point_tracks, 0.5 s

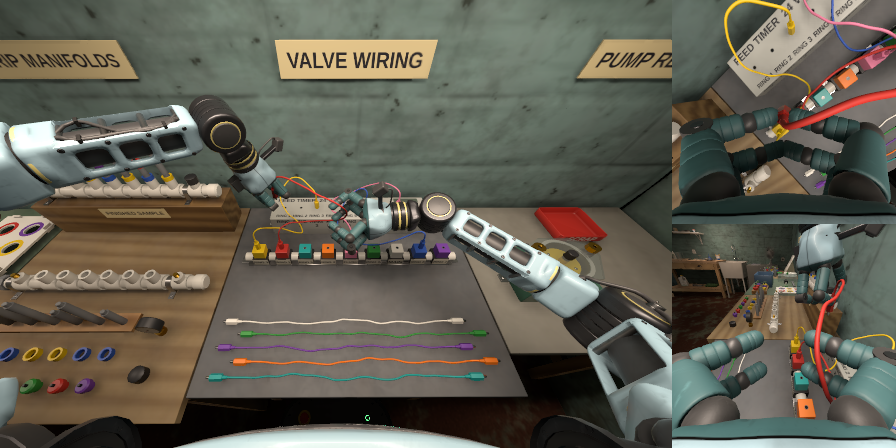R -19 -5 480, -99 7 12, 2 -78 63, 35, tips 19 -25 110, 19 26 111, -19 25 110, -19 -25 110. L -158 -62 551, 13 43 90, 76 54 -36, 5, tips 19 10 107, 19 -11 108, -19 -4 106, -19 4 106. Base. Head 0 49. Camera 589, 0 -66 -75
0: (382.9, 216.4, 0.466)
1: (325.5, 231.0, 0.463)
2: (326.6, 211.3, 0.498)
3: (0.019, -0.025, 0.110)
4: (0.019, 0.026, 0.111)
5: (-0.019, 0.025, 0.110)
6: (-0.019, -0.025, 0.110)
10: (247.4, 165.6, 0.444)
11: (274.0, 200.2, 0.547)
12: (267.3, 195.0, 0.556)
13: (0.019, 0.010, 0.107)
14: (0.019, -0.011, 0.108)
15: (-0.019, -0.004, 0.106)
16: (-0.019, 0.004, 0.106)
base: (0.000, 0.000, 0.000)
head: (-0.001, 0.850)

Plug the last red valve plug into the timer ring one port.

0: (411.6, 213.9, 0.435)
1: (355.6, 239.0, 0.473)
2: (357.3, 220.1, 0.508)
3: (0.019, -0.025, 0.111)
4: (0.019, 0.025, 0.109)
6: (-0.019, -0.026, 0.110)
10: (259.1, 175.8, 0.561)
11: (278.3, 202.8, 0.664)
12: (272.9, 200.7, 0.670)
13: (0.019, -0.006, 0.091)
14: (0.019, 0.011, 0.085)
15: (-0.019, 0.015, 0.083)
16: (-0.019, -0.016, 0.084)
